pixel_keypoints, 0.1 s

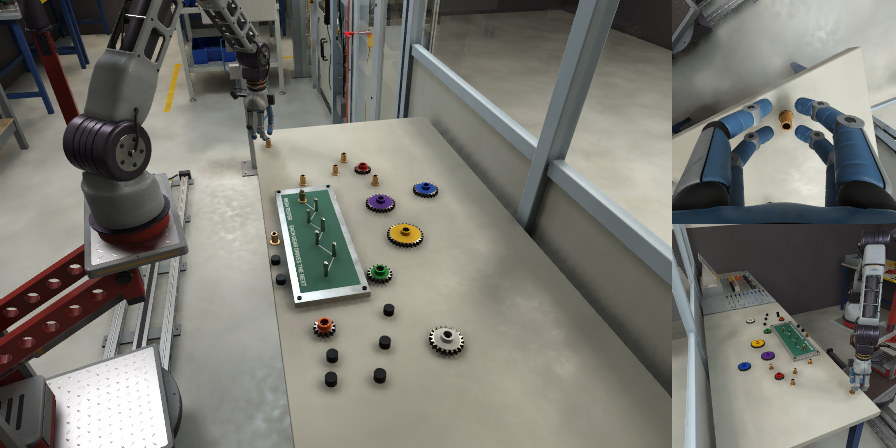R -241 -296 1473, 0 80 60, 22 -59 78, 24, tips 18 -20 146, 18 20 147, -18 21 147, -18 -21 146. Base. Camera 1548, 0 -80 -60

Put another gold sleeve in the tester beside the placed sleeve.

R423316506t500500500i500500500m500500500r500499500 B500500500
